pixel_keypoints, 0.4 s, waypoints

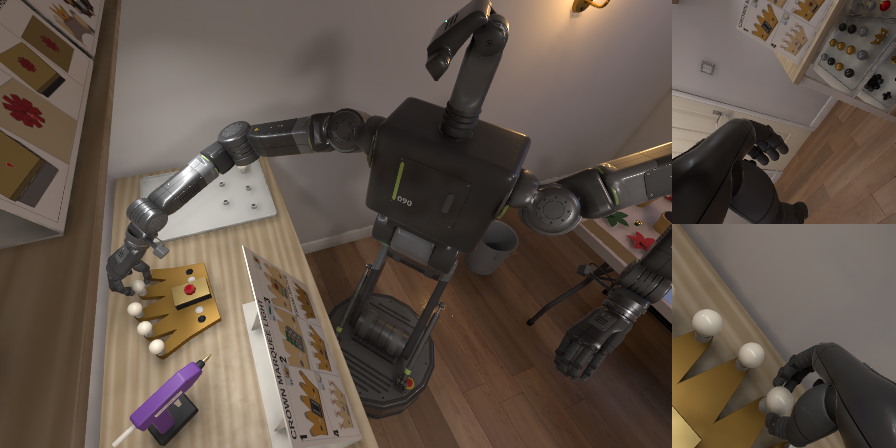R -544 168 925, -6 66 75, -74 48 -47, 30, tips 15 24 125, 24 67 126, 7 69 126, -10 40 66, -21 39 59. L 527 305 745, 0 92 38, 93 -14 33, 60, tips 15 -9 124, 21 -84 125, 4 -84 125, -12 -85 122, -27 -84 111. Base. Camera 896, 5 -65 -75

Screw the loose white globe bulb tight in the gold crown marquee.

R283552502308585497296593508t501519495i498489497m499491496r500500497l501500497 L752638500748698498724712501t500500500i500501500m500500500r500499500l499497498 B500499500
